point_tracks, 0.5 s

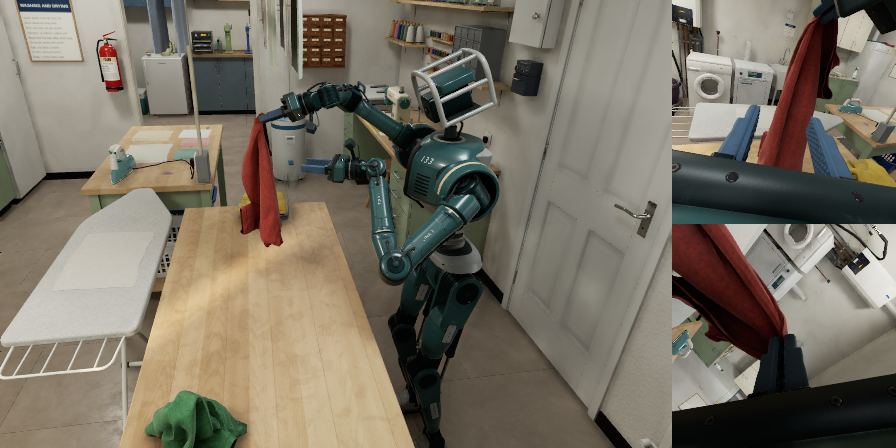R -220 -320 1397, -95 31 9, -10 -2 -99, 4. L -86 -180 1397, -98 -10 18, 20 -44 87, 50. Base. Camera 1790, 2 -89 -46
0: (299.9, 105.0, 1.386)
1: (263.9, 119.1, 1.408)
2: (261.9, 117.1, 1.385)
10: (345.6, 166.9, 1.376)
11: (309.7, 160.1, 1.427)
12: (303.8, 167.7, 1.366)
base: (0.000, 0.000, 0.000)

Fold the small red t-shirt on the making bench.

0: (291.5, 108.5, 1.360)
1: (257.6, 120.2, 1.407)
2: (254.4, 118.4, 1.388)
10: (337.3, 157.8, 1.443)
11: (299.3, 154.9, 1.469)
12: (298.9, 162.4, 1.407)
